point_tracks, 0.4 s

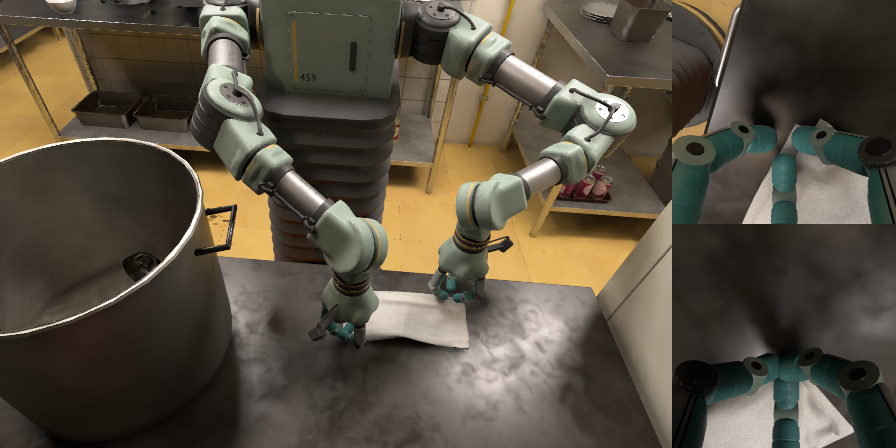R 21 199 764, -3 71 70, -40 -65 65, 0, tips 0 -10 143, 6 -1 141, -3 4 141. L 233 139 842, -3 72 70, 75 48 -46, 13, tips 0 15 144, 13 -7 144, -12 -7 144. Camera 693, 3 -72 -70
0: (349.8, 292.4, 0.680)
1: (348.7, 335.9, 0.757)
2: (344.2, 327.0, 0.770)
3: (0.000, -0.010, 0.143)
4: (0.006, -0.001, 0.141)
5: (-0.003, 0.004, 0.141)
10: (464.3, 252.3, 0.759)
11: (456.9, 296.2, 0.835)
12: (442.7, 287.2, 0.850)
13: (0.000, 0.015, 0.144)
14: (0.013, -0.007, 0.144)
15: (-0.012, -0.007, 0.144)

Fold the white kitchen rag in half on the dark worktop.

0: (349.8, 292.5, 0.679)
1: (351.4, 341.1, 0.750)
2: (341.7, 322.3, 0.777)
3: (0.000, 0.012, 0.128)
4: (-0.020, -0.011, 0.119)
5: (0.020, -0.012, 0.120)
10: (465.5, 252.8, 0.758)
11: (461.1, 299.4, 0.830)
12: (440.7, 285.0, 0.854)
13: (0.000, 0.024, 0.148)
14: (0.018, -0.011, 0.147)
15: (-0.019, -0.011, 0.147)
